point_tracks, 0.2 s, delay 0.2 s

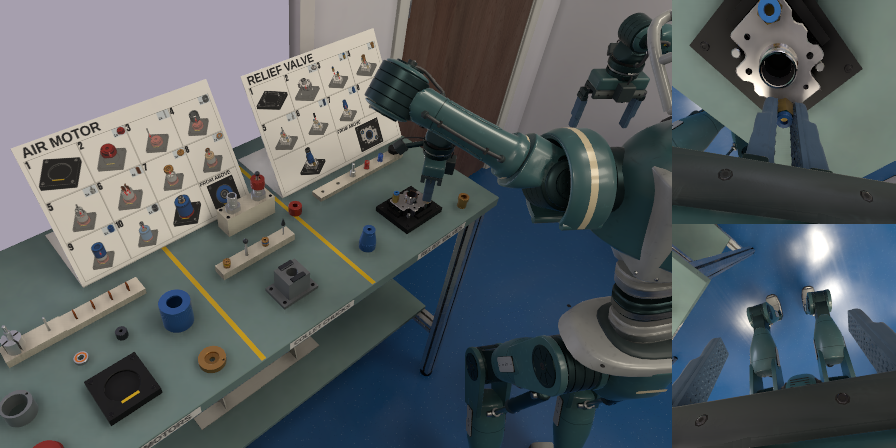R 586 -227 1249, -5 71 70, 99 -4 12, 110. L 218 -73 1329, -5 71 70, 24 -67 70, 13. Base. Camera 920, 5 -71 -70
0: (620.3, 72.4, 1.165)
1: (570.8, 121.6, 1.241)
2: (625.5, 120.5, 1.256)
10: (435.9, 151.9, 1.245)
11: (427.8, 188.0, 1.341)
12: (426.1, 196.9, 1.318)
base: (0.000, 0.000, 0.000)

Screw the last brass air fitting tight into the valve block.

0: (620.3, 72.4, 1.165)
1: (570.8, 121.6, 1.241)
2: (625.6, 120.5, 1.256)
10: (436.0, 151.8, 1.246)
11: (431.9, 190.5, 1.335)
12: (421.8, 194.1, 1.324)
